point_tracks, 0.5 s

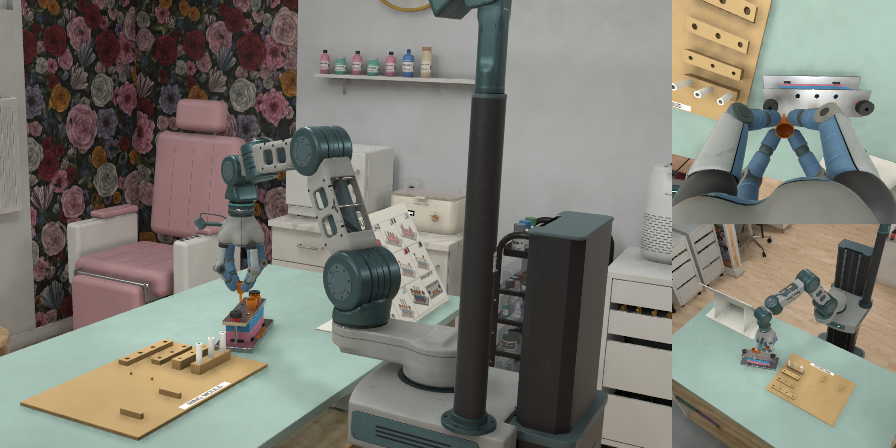R -218 135 1934, -3 98 19, 80 -9 60, 20, tips 0 -19 156, 20 0 157, 0 20 156, -19 0 157. Base. Camera 1522, 3 -98 -20
0: (240.1, 230.8, 1.911)
1: (232.2, 283.3, 1.922)
2: (247.2, 280.9, 1.946)
3: (0.000, -0.019, 0.156)
4: (0.020, 0.000, 0.157)
5: (0.000, 0.020, 0.156)
6: (-0.019, 0.000, 0.157)
base: (0.000, 0.000, 0.000)

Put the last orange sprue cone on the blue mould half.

0: (247.5, 241.4, 1.938)
1: (242.4, 292.6, 1.954)
2: (251.7, 291.1, 1.968)
3: (0.000, -0.011, 0.152)
4: (0.006, 0.000, 0.150)
5: (0.000, 0.007, 0.150)
6: (-0.005, 0.000, 0.150)
